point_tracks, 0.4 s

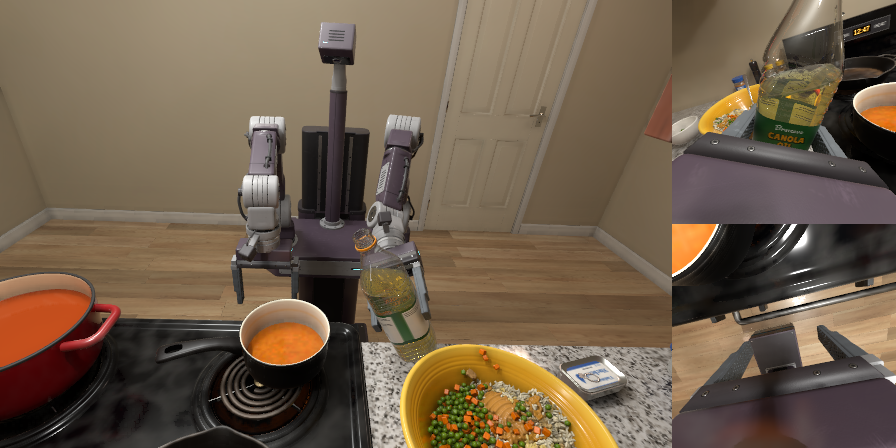R -156 168 793, -5 88 48, -100 -3 -4, 110. L 111 160 601, 0 66 -75, -90 32 29, 77. Camera 545, 5 -88 -47
0: (264.2, 252.5, 0.736)
1: (295.3, 297.2, 0.796)
2: (237.9, 295.8, 0.791)
10: (391.1, 263.7, 0.690)
11: (373.3, 322.6, 0.615)
12: (426.7, 308.7, 0.586)

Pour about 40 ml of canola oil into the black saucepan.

0: (264.2, 252.2, 0.737)
1: (295.3, 296.9, 0.796)
2: (238.0, 295.5, 0.791)
10: (395.5, 264.4, 0.692)
11: (378.2, 319.2, 0.608)
12: (430.6, 311.1, 0.592)
